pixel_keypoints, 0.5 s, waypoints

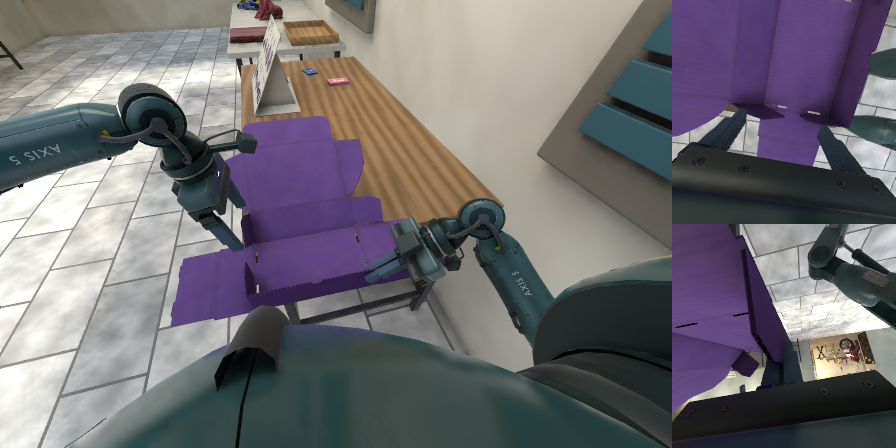R 68 95 471, -78 51 36, 23 77 -59, 3. L -184 -4 459, 19 62 76, 20 74 -64, 99. Base. Head -14 49. Camera 1253, 0 -66 -75

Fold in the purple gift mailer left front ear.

R591528501532567497536579505 L364414511397527509401459508 B500500500
